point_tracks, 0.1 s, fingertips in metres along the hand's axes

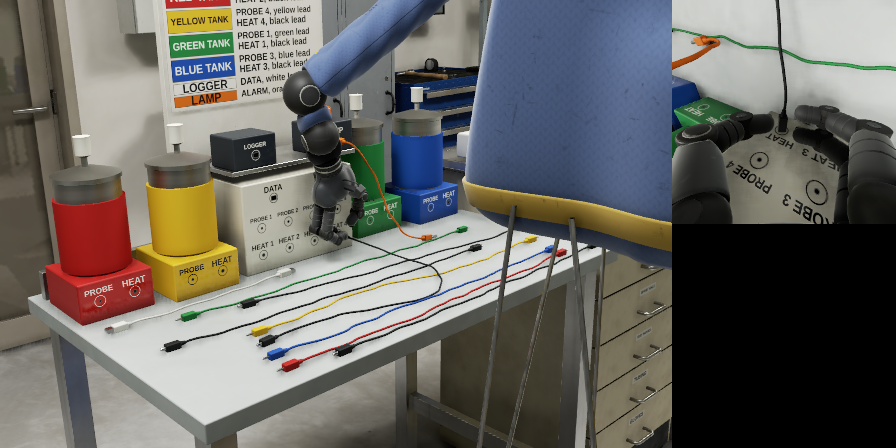R 22 14 1766, 20 73 65, -64 60 -47, 23, tips 0 -23 159, 15 21 160, -15 22 161. Base. Camera 575, -3 -96 -28
0: (333.7, 188.8, 1.688)
1: (350.5, 223.4, 1.776)
2: (338.5, 234.8, 1.756)
3 thumb: (0.000, -0.023, 0.159)
4 index: (0.015, 0.021, 0.160)
5 middle: (-0.015, 0.022, 0.161)
base: (0.000, 0.000, 0.000)

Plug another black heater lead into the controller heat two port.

0: (336.4, 182.0, 1.669)
1: (354.1, 217.7, 1.756)
2: (341.1, 229.0, 1.737)
3 thumb: (0.000, -0.024, 0.159)
4 index: (0.015, 0.022, 0.160)
